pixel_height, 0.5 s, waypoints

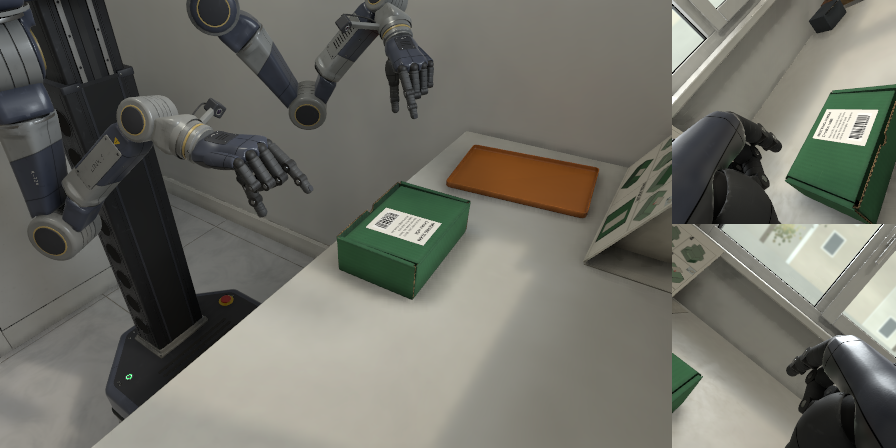R -96 367 600, 53 81 -25, 74 -58 -35, 62, tips 15 -6 125, 15 99 125, 6 43 74, -10 40 66, -21 39 60. L 120 349 888, 6 97 -25, -23 25 94, 62, tips 15 6 124, 15 -99 125, 7 -44 74, -10 -40 66, -21 -39 59. Base. Camera 565, -2 57 82, 100 4 0

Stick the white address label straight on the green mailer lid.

R278197202500499501499t500500500i500499500m500500500r500500499l499500499 L404105220499497500499t500500500i500500500m500500500r500500500l499500500 B500500500
